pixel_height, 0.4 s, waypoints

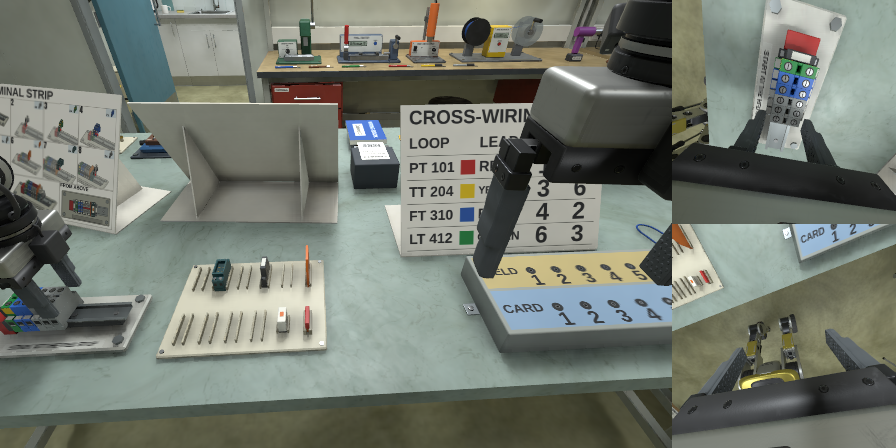R 168 160 169, 0 100 0, 100 0 -6, 110. L -422 389 337, 0 100 1, -6 -1 100, 50. Base. Camera 467, 0 60 80, 100 0 0

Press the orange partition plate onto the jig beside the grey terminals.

R574260307 L096277102499500500519 B500500500
